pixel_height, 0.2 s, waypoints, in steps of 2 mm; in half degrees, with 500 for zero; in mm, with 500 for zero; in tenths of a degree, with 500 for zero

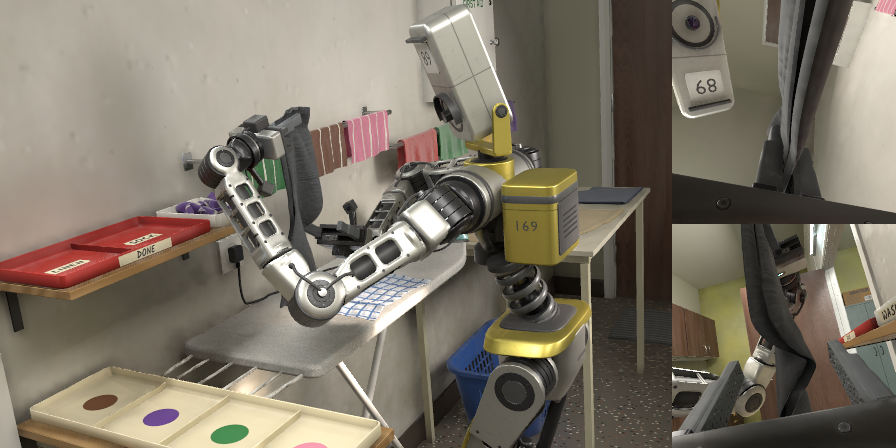R -66 381 1560, -43 -50 -75, -87 0 50, 80. L -99 146 1486, 62 -26 74, -78 -9 62, 4. Base. Camera 1513, -2 24 97, 99 10 0

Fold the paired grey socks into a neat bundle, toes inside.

R320224569 L292119683500500500496 B500500500
